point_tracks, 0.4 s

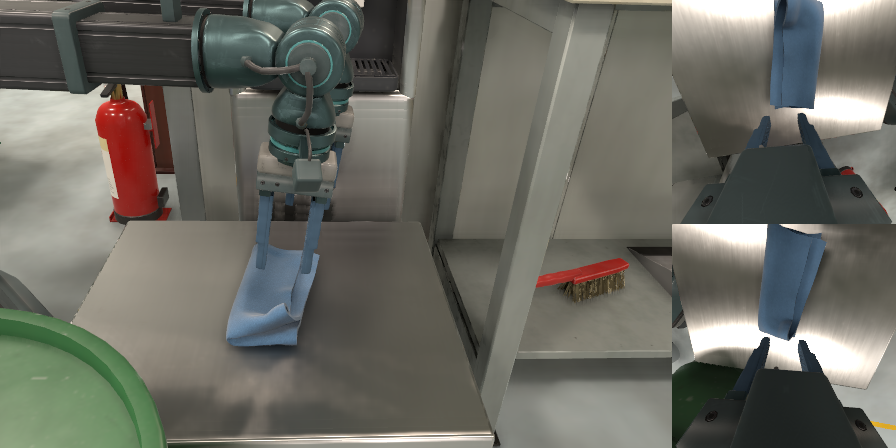R -61 42 622, -16 85 51, 99 12 12, 41. L -40 -37 754, -17 84 51, -98 -12 -13, 40. Camera 909, 3 -85 -52
0: (295.8, 167.1, 0.561)
1: (257.3, 255.8, 0.619)
2: (309.1, 261.4, 0.626)
10: (320.1, 117.4, 0.693)
11: (286.4, 194.2, 0.750)
12: (327.7, 199.5, 0.757)

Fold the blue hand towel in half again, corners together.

0: (268.3, 166.9, 0.560)
1: (268.6, 259.9, 0.623)
2: (292.4, 258.3, 0.623)
10: (314.1, 118.3, 0.690)
11: (285.5, 196.2, 0.749)
12: (320.8, 200.1, 0.755)
